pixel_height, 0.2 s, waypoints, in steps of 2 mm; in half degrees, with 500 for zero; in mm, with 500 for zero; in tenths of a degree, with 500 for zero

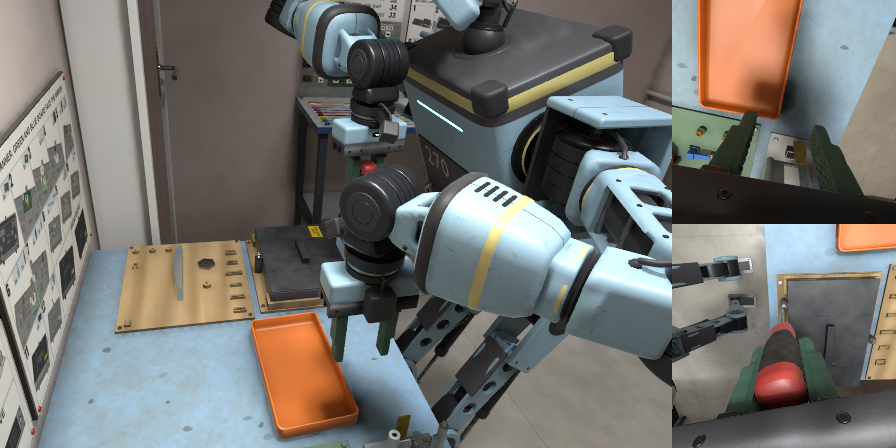R 75 348 757, 0 100 1, -89 1 -46, 29. L 71 440 478, 0 100 0, 96 0 28, 50. Base. Camera 1399, 4 48 88, 100 -9 0

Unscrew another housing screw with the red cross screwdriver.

R362189526500612499471 L359345480 B501499500
